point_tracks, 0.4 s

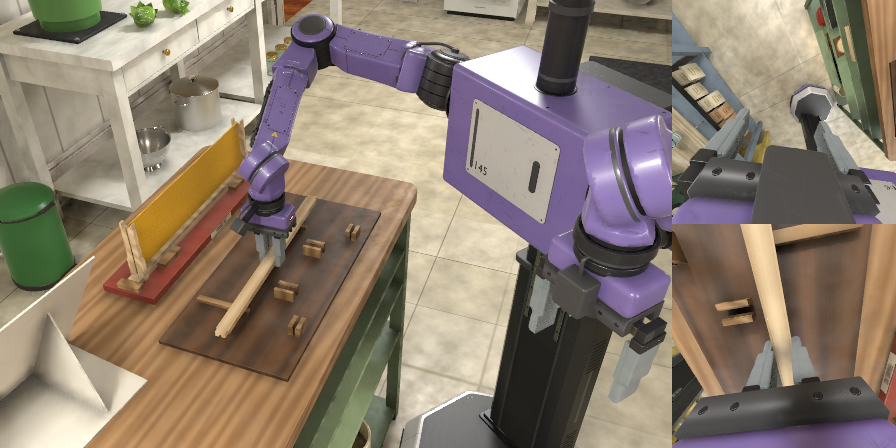R -128 65 1330, 2 80 60, -94 -19 28, 23. L 243 125 654, 2 80 60, -51 -51 69, 94. Base. Camera 899, -2 -80 -60
0: (266.7, 206.6, 1.258)
1: (281.1, 257.7, 1.324)
2: (261.6, 253.4, 1.336)
10: (608.6, 256.0, 0.582)
11: (538.7, 314.5, 0.694)
12: (627.6, 388.8, 0.615)
base: (0.000, 0.000, 0.000)

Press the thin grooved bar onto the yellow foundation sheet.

0: (241.1, 157.5, 1.247)
1: (254.1, 210.9, 1.314)
2: (240.3, 208.0, 1.323)
10: (608.9, 255.2, 0.583)
11: (538.9, 313.9, 0.694)
12: (627.9, 388.1, 0.615)
